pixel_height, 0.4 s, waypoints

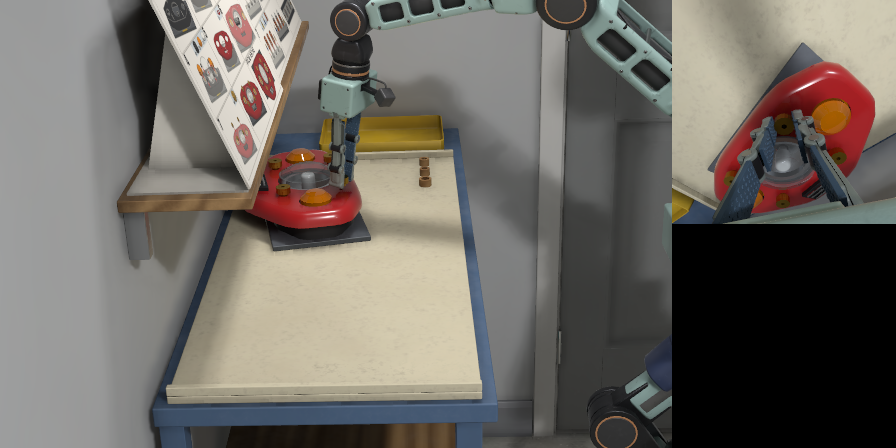R -26 700 1839, -12 99 7, -47 0 -88, 24. Base. Camera 809, -2 40 92, 100 5 0

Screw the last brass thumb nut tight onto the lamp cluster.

R341174104500508500490 B500500500
